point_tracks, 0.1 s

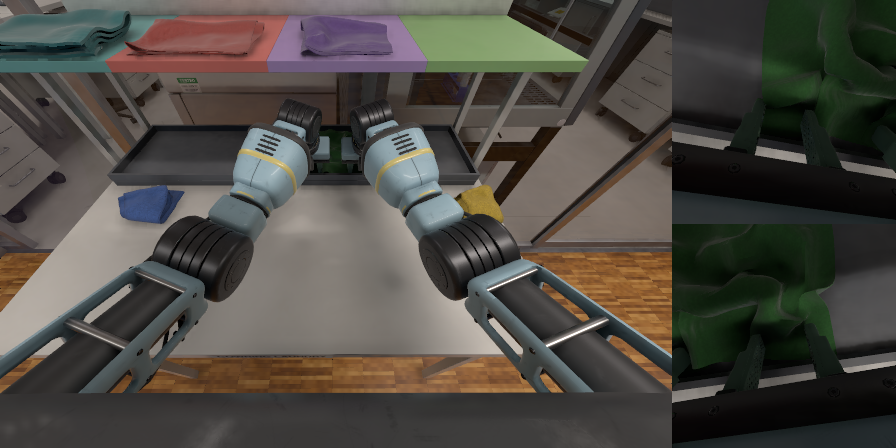R 68 -159 683, -1 22 98, 100 -3 2, 45. L -71 -159 681, 0 21 98, 100 0 0, 39. Base. Head 0 52. Camera 1274, 0 -62 -78
0: (364.6, 144.4, 0.566)
1: (347.6, 167.3, 0.683)
2: (370.2, 166.7, 0.684)
10: (304.6, 144.1, 0.564)
11: (320.4, 166.7, 0.681)
12: (299.4, 166.8, 0.681)
base: (0.000, 0.000, 0.000)
head: (-0.001, 0.899)

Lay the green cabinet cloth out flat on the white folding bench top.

0: (364.4, 145.2, 0.570)
1: (347.6, 168.4, 0.686)
2: (369.9, 167.8, 0.687)
10: (306.0, 144.4, 0.566)
11: (321.4, 167.4, 0.683)
12: (300.6, 167.5, 0.683)
head: (-0.001, 0.898)
